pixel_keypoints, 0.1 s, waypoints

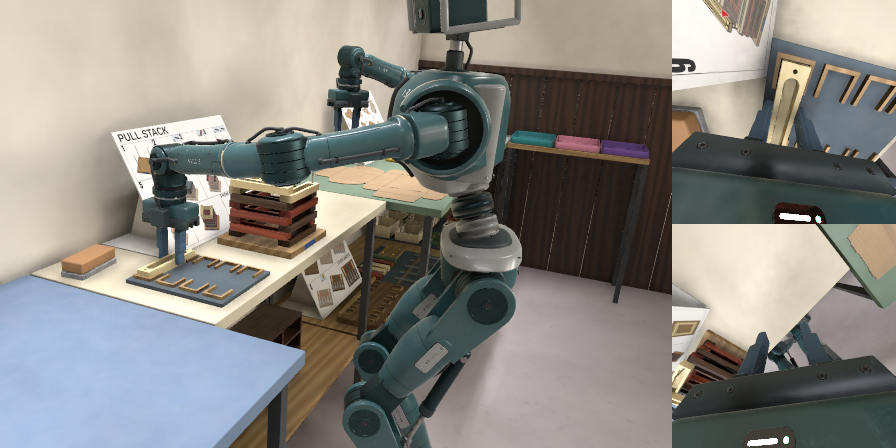R 29 -263 1698, -7 95 31, 86 -10 50, 45. L -348 69 1249, -6 95 30, 92 17 -36, 30. Base. Camera 493, 6 -95 -30

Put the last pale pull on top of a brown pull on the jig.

R512299500499363500518362500 L335459498344543499328538496 B500500500
